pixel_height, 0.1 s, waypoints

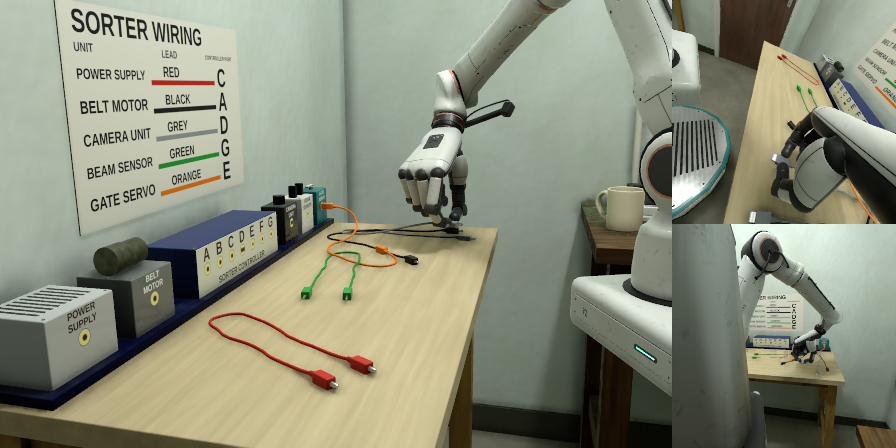R 211 261 1198, 13 99 -5, -64 5 -77, 1, tips 25 49 154, 26 82 157, 9 62 93, -14 58 83, -30 58 75. Base. Camera 303, -1 20 98, 100 3 0

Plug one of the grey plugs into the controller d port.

R438222057499541501499t501515493i502485492m500502496r499500499l500501498 B501500500
